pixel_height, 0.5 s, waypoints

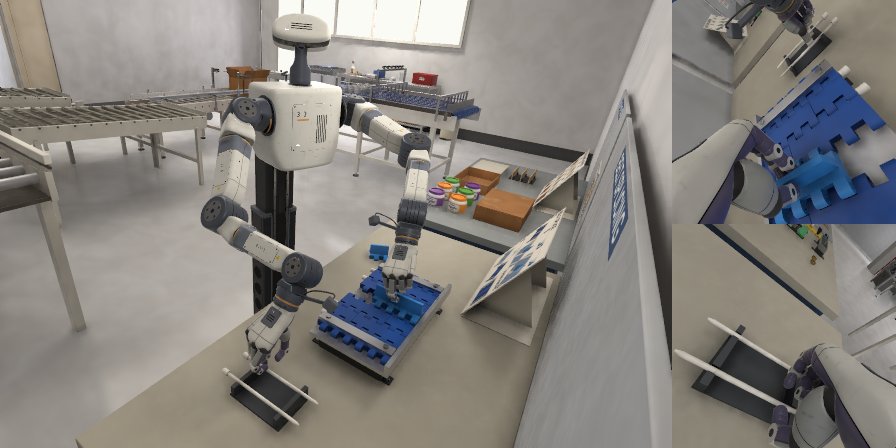R -94 662 609, 0 100 0, -64 0 -77, 12, tips 18 28 106, 18 66 108, 6 43 75, -10 40 67, -22 39 60. L 198 593 799, 16 98 -9, 48 0 88, 5, tips 15 -30 125, 25 -49 125, 6 -51 124, -10 -43 56, -22 -42 51. Base. Camera 709, 3 44 90, 100 -8 0

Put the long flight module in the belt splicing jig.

R269365047500500500499t500499500i500500500m500500500r500500500l500500500 L393299104501500501495t503486496i497509496m500504498r500501500l501500500 B500500500
